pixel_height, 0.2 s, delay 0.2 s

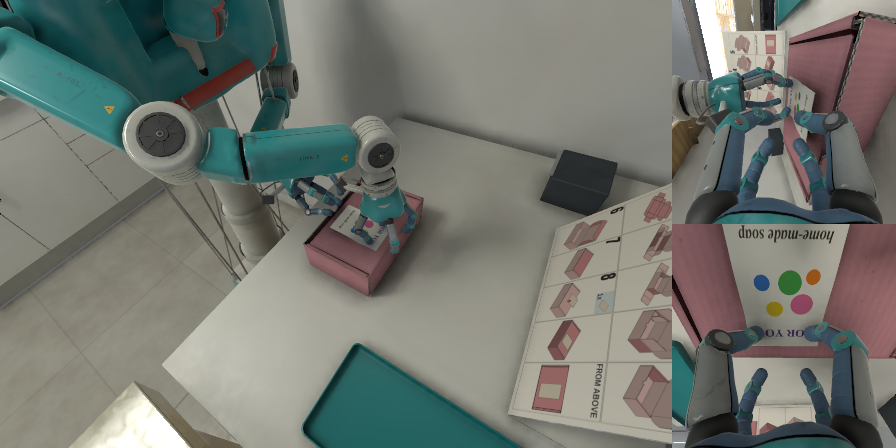R 48 515 398, 11 99 -7, 98 -10 20, 61, tips 0 -37 123, 37 0 123, 0 37 123, -37 0 123. L -60 486 475, 79 26 -55, -57 65 -51, 34, tips 0 24 123, 24 0 123, 0 -24 123, -24 0 123. Base. Camera 605, -8 76 64, 99 11 0

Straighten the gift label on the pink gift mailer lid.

R386237081499501499501t500500501i504500501m500499500r500500500 L330199120500500500501t500500500i500500500m500500500r500500500
